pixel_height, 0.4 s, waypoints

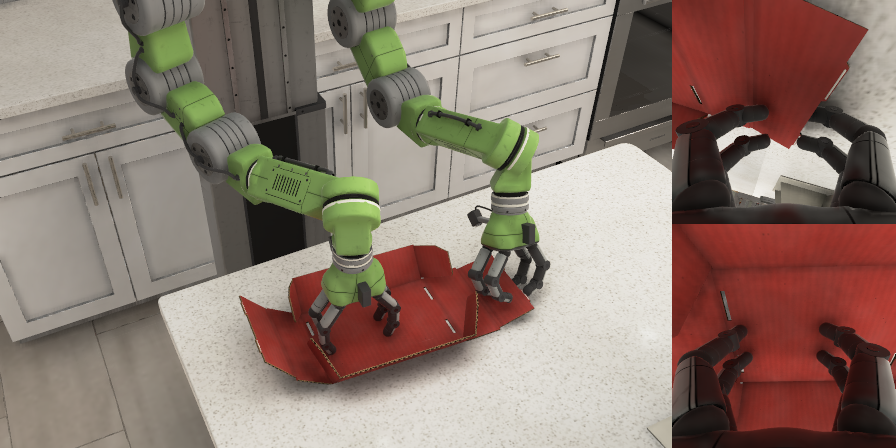R 3 905 816, 1 100 -1, 93 0 36, 80, tips 18 -48 147, 18 47 147, -18 48 147, -18 -48 147. L 262 910 888, 3 91 -41, 83 21 52, 31, tips 18 24 131, 18 -23 130, -18 -23 131, -18 23 130. Base. Camera 923, -2 64 77, 100 3 0

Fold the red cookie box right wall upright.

R353335002501500501507i500507501r500498502 L504290030512498514499t499499500i500500500m500500500r500493497 B500500500
